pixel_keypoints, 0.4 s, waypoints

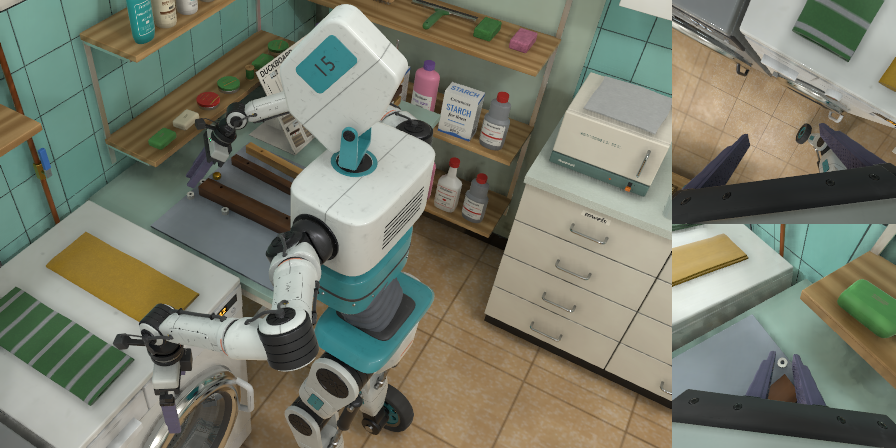R -431 -134 2051, -59 66 47, -22 -69 69, 31. L -338 370 1459, -5 71 70, -9 -70 71, 128. Base. Camera 2254, 5 -71 -71

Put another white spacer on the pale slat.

R373403512354453511352437511 L334710500 B500500500
